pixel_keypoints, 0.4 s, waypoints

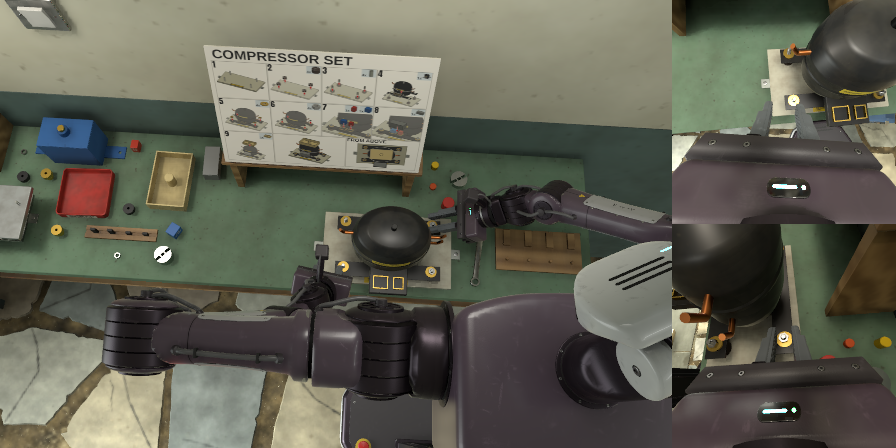R 225 -3 1353, -75 16 65, 6 -95 32, 21. L -15 96 1245, 13 -26 96, 97 21 -8, 32. Base. Camera 1339, 0 -32 -95

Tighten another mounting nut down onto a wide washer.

R641465507598508500593484500 L483597500 B500500500
